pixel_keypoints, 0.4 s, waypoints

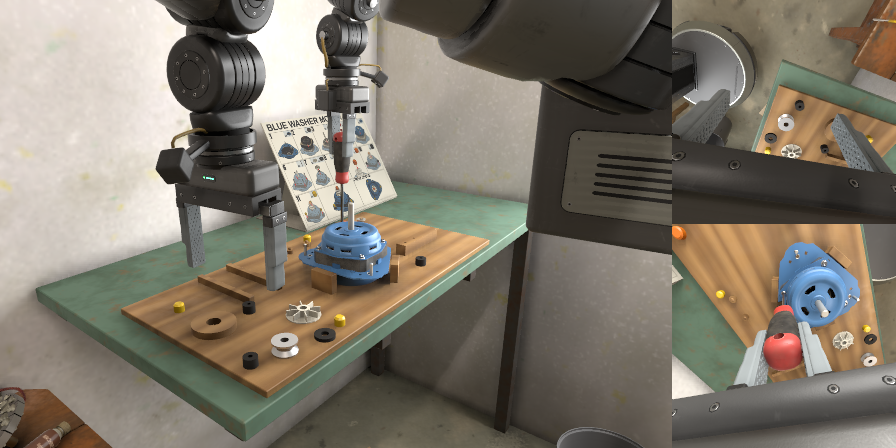R 10 -146 986, -1 95 31, 62 25 -75, 31. L -116 47 567, 1 95 32, -84 -16 51, 110. Base. Camera 430, -1 -95 -32

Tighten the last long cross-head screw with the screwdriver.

R504292500499387480509386520 L389405500 B500500500
